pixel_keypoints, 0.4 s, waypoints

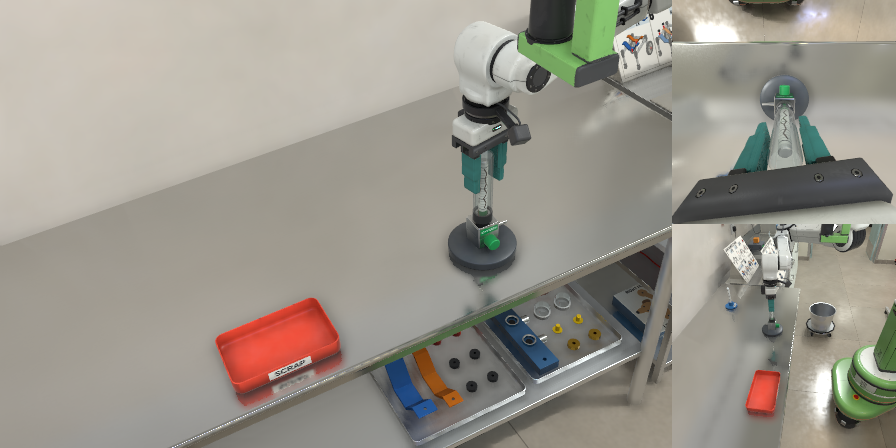R 243 -77 1124, 12 75 65, -82 45 -36, 42. Base. Camera 856, -12 -75 -65

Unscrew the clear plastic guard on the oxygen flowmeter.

R647335499665428483627428515 B500500500
